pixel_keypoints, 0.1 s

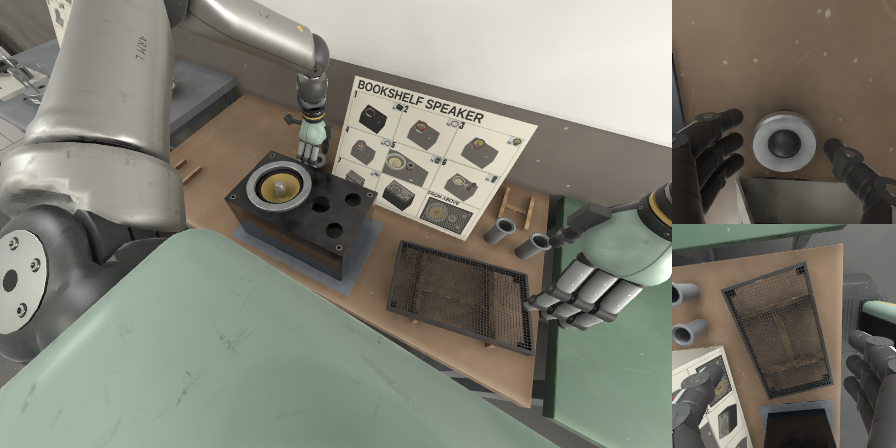R 325 73 359, 1 52 85, -51 74 -45, 111, tips 0 -65 145, 23 64 147, 0 64 147, -23 63 147. L -58 -209 772, 0 52 85, 48 -75 46, 72, tips 0 45 145, 23 -44 147, 0 -44 146, -23 -44 147. Base. Camera 588, 0 -52 -85

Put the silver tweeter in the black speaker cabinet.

R803514500721524498712630503t500500500i500500500m500500500r500501500 L478352500487390496474413504t500492500i500509500m500509500r500509500 B500500500
